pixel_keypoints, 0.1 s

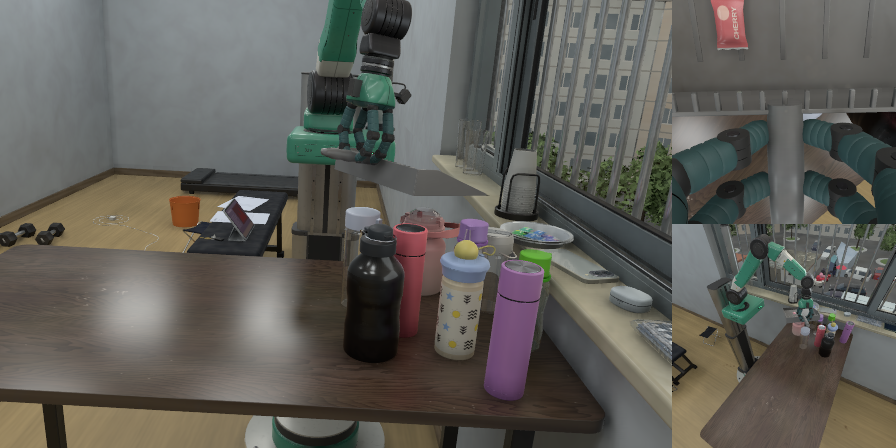R 48 -131 1023, -17 96 20, 59 26 -77, 15, tips 19 -14 146, 18 17 146, -18 17 146, -18 -14 145. Camera 1267, 5 -96 -28

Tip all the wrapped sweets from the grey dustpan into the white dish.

R570309492551403488558405498t500531481i500456471m500457472r500540474
